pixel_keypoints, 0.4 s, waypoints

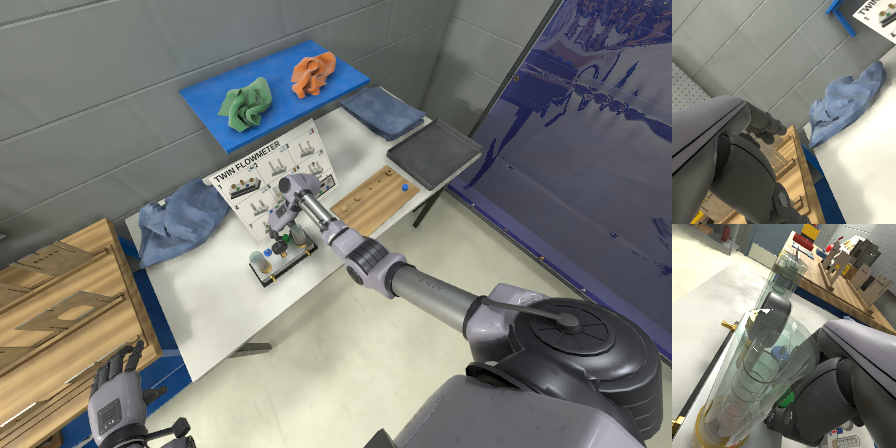R -183 49 812, -3 61 79, -87 37 -32, 17, tips 16 29 124, 22 61 125, 5 60 125, -12 43 55, -28 40 51. L -422 327 503, -35 12 93, 49 87 7, 96, tips 15 12 123, 26 -105 124, 5 -106 125, -16 -106 122, -40 -102 103. Base. Head -39 62. Camera 1614, 0 -47 -88

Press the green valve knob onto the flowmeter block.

R443488508452518504446521510t498512497i500494498m500495498r500500500l500499501 L283765500 B500500500
